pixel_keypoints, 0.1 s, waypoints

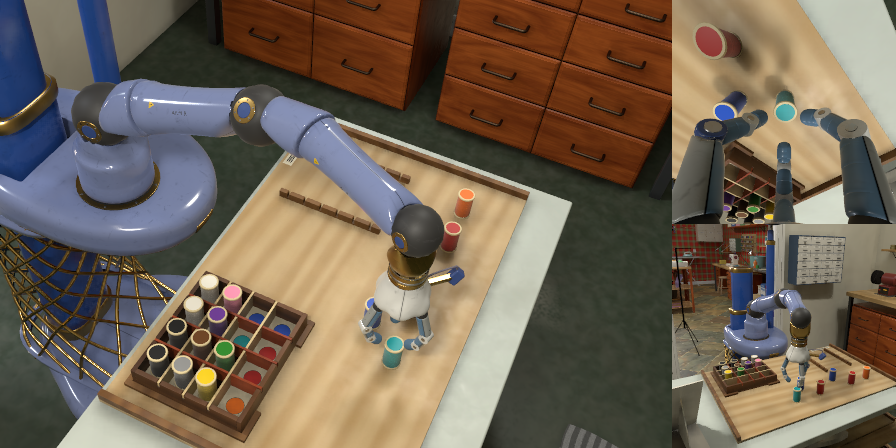R 95 176 1279, -7 66 75, -16 73 -66, 43, tips 0 -30 146, 26 15 147, -25 15 146. Base. Camera 1172, 6 -66 -75

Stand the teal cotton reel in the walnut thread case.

R571597503564640502560685505t500500500i500500500m500500500 B500499500
